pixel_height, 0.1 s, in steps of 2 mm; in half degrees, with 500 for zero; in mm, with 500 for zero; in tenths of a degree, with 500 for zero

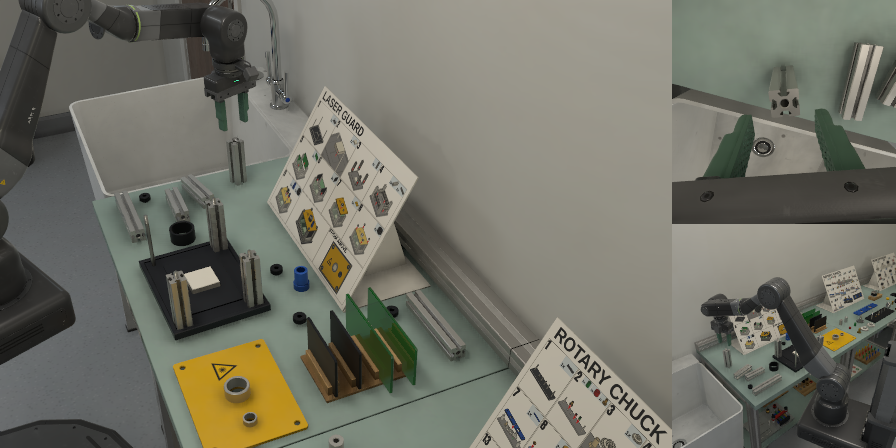R -245 880 1693, 0 100 0, -70 -1 -71, 50. Base. Camera 1923, -1 57 82, 100 1 0

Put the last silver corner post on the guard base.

R233121520 B500500500
